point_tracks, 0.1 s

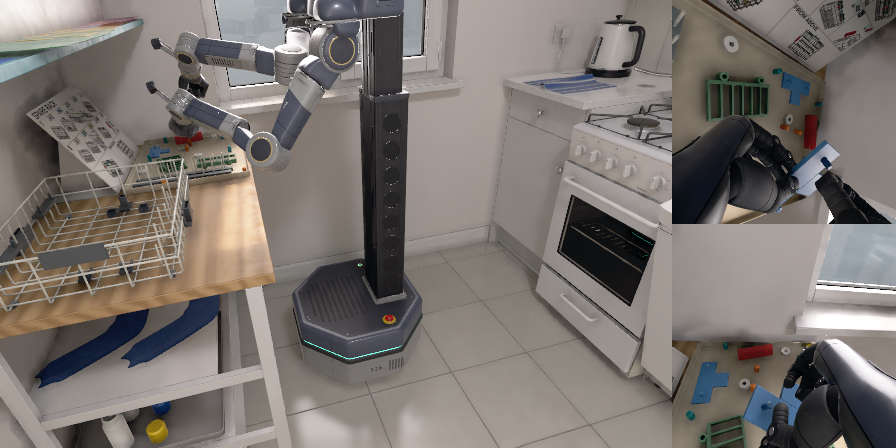R -501 -404 1360, -42 74 52, 13 -52 84, 9, tips 18 30 106, 18 64 107, 6 44 74, -10 40 66, -21 39 60. L -485 -356 1353, 8 -48 88, 61 -67 -42, 0, tips 16 -38 124, 23 -54 125, 4 -52 125, -13 -50 122, -27 -50 110. Base. Camera 1328, -6 -86 -50
0: (192.1, 66.4, 1.297)
1: (181.3, 101.7, 1.348)
2: (185.2, 99.3, 1.372)
3: (0.018, 0.030, 0.106)
4: (0.018, 0.064, 0.107)
5: (0.006, 0.044, 0.074)
6: (-0.010, 0.040, 0.066)
7: (-0.021, 0.039, 0.060)
10: (171.7, 124.4, 1.248)
11: (188.6, 112.3, 1.349)
12: (185.8, 117.1, 1.357)
13: (0.016, -0.038, 0.124)
14: (0.023, -0.054, 0.125)
15: (0.004, -0.052, 0.125)
16: (-0.013, -0.050, 0.122)
17: (-0.027, -0.050, 0.110)
base: (0.000, 0.000, 0.000)

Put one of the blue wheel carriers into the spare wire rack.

0: (192.0, 64.2, 1.296)
1: (181.6, 99.9, 1.346)
2: (185.4, 97.6, 1.370)
5: (0.006, 0.043, 0.073)
10: (167.6, 125.3, 1.222)
11: (185.2, 112.8, 1.323)
12: (182.3, 117.7, 1.331)
13: (0.019, -0.067, 0.110)
14: (0.020, -0.038, 0.118)
15: (0.004, -0.043, 0.121)
16: (-0.012, -0.047, 0.120)
